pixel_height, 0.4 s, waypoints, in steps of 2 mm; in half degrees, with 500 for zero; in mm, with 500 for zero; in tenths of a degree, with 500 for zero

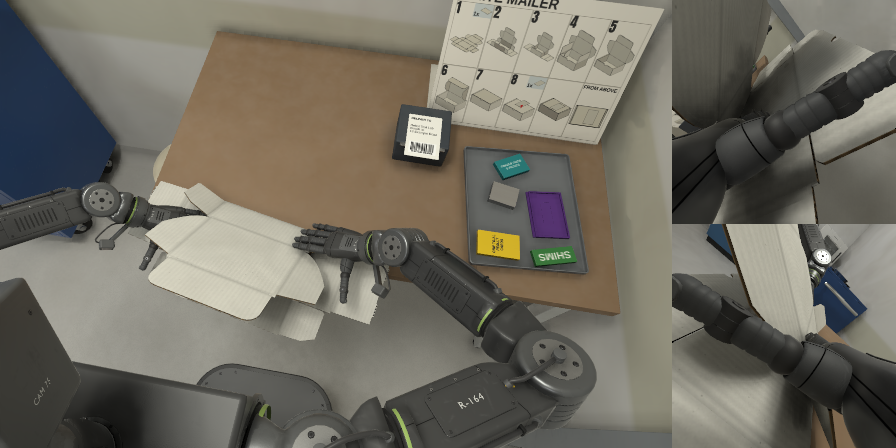R 5 840 299, -15 99 5, -93 -16 34, 81, tips 103 1 26, 22 126 74, 4 128 87, -15 122 82, -33 104 70. L -324 881 362, 19 98 -1, -98 19 7, 81, tips 103 -1 27, 27 -121 80, 9 -132 82, -10 -123 81, -32 -104 71. Base. Camera 1652, 1 91 42, 100 -1 0

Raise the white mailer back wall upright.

R332258402501500503500t500500500i504486515m501501498r500500499l499499501 L187239386500500500500t500501499i491507507m483504504r486510507l500500500 B500500500
